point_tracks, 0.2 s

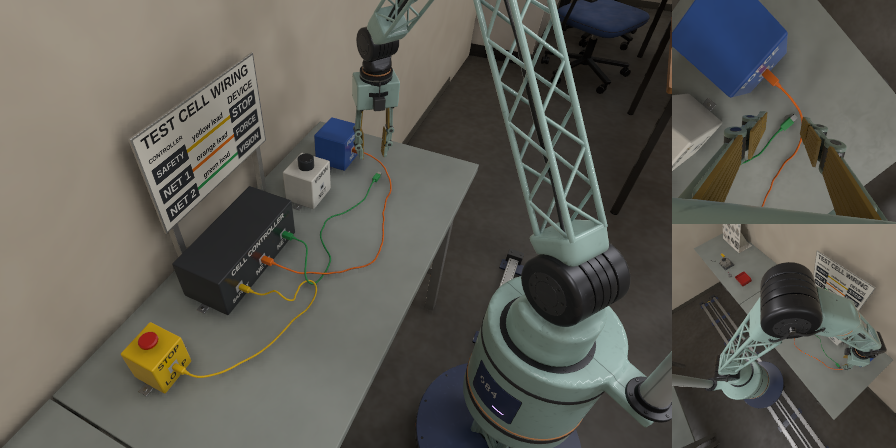R 113 -231 1472, 2 71 70, 99 -12 10, 60. Base. Camera 977, -2 -71 -70
0: (373.3, 114.1, 1.388)
1: (359.0, 149.3, 1.469)
2: (384.4, 146.6, 1.476)
base: (0.000, 0.000, 0.000)

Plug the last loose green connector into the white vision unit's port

0: (374.8, 117.6, 1.382)
1: (360.2, 151.4, 1.467)
2: (386.3, 151.3, 1.465)
base: (0.000, 0.000, 0.001)
